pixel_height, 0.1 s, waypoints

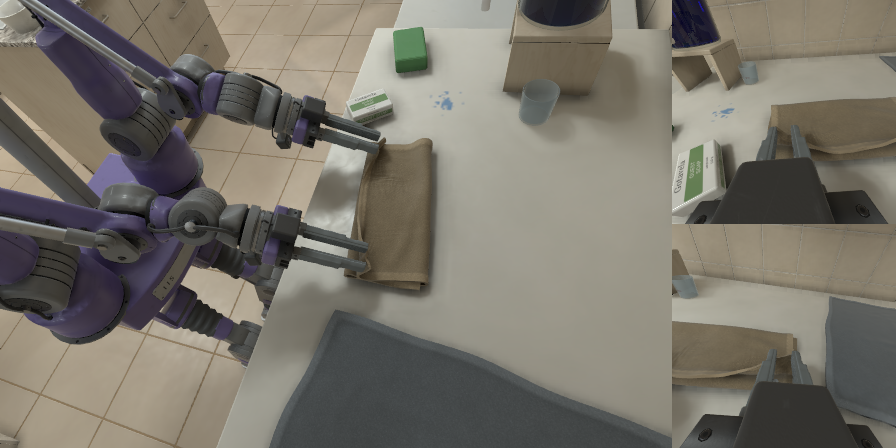R -67 540 280, 90 42 -14, -16 1 -99, 21. L -36 540 507, 89 44 -14, -16 0 -99, 19. Camera 594, -16 84 53, 98 18 0

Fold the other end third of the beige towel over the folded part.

R354260053500500500515 L370137053501500502516
